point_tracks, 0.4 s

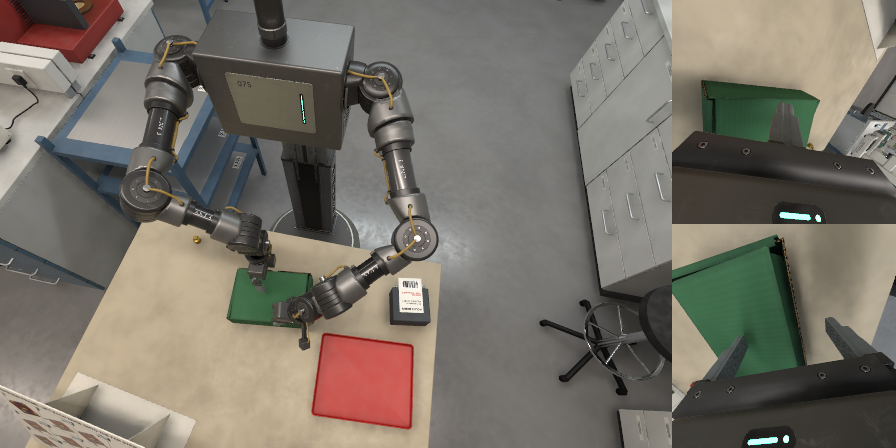R -229 156 1106, -1 52 86, 9 -85 51, 109. L -172 288 1006, -56 41 72, -83 -28 -49, 0. Base. Camera 2036, 0 -45 -89
0: (257.6, 255.1, 1.004)
1: (260.5, 290.1, 1.073)
2: (268.1, 253.3, 1.140)
10: (296.5, 311.4, 0.920)
11: (273.7, 320.1, 1.001)
12: (279.9, 321.0, 1.011)
base: (0.000, 0.000, 0.000)

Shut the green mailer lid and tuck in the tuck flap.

0: (260.1, 246.5, 1.024)
1: (263.7, 279.2, 1.103)
2: (270.5, 242.7, 1.161)
10: (332.3, 291.1, 0.935)
11: (302.3, 307.7, 0.992)
12: (307.6, 308.4, 1.005)
